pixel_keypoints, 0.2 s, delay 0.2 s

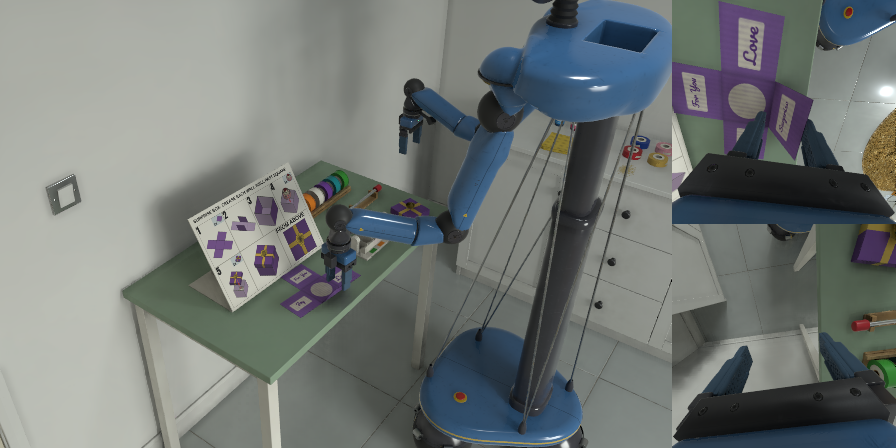R 275 -294 2546, -1 82 57, -56 47 -68, 94. L 7 167 2004, -1 82 57, 74 39 -55, 50. Base. Camera 1356, 1 -82 -57

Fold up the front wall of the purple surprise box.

R575337500 L507540496511595501494575499 B500500500
